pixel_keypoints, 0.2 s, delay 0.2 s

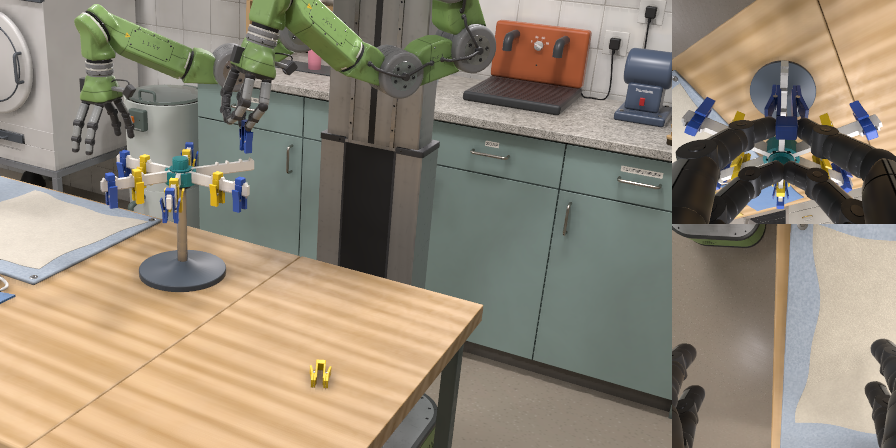R -524 -191 1912, -4 92 38, -40 33 -85, 126, tips 18 -74 147, 18 74 147, -18 74 147, -18 -74 147. L -188 -199 1619, -31 93 21, 53 35 -78, 10, tips 18 15 146, 18 -12 147, -18 -6 143, -18 6 143. Base. Camera 741, 5 -92 -38

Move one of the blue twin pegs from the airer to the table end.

R266295500m500500500 L425248459408345457402341452t500493497i500510496m500502499r500498499 B500500500
